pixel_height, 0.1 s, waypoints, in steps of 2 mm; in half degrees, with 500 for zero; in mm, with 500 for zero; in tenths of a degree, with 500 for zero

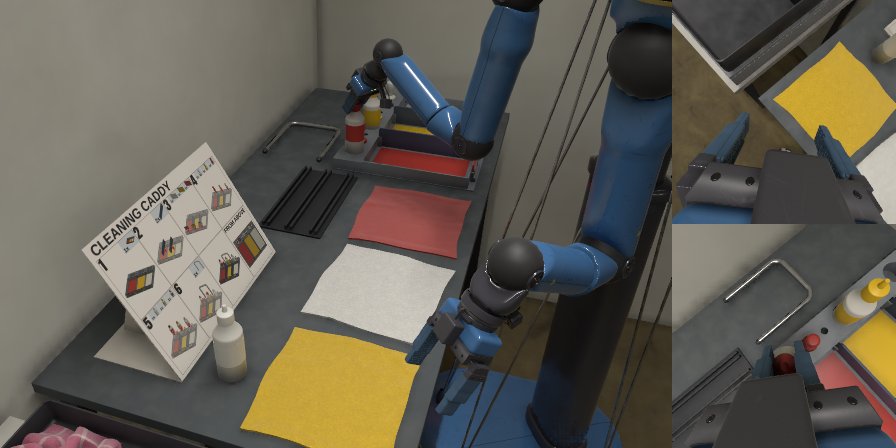R 47 718 1657, -38 82 43, 76 0 65, 29. L 143 729 660, -47 86 -17, -34 0 94, 94. Base. Camera 1708, 0 56 83, 100 0 0

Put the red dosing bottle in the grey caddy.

R352108491500500500471 L430380489500500499500 B500500500
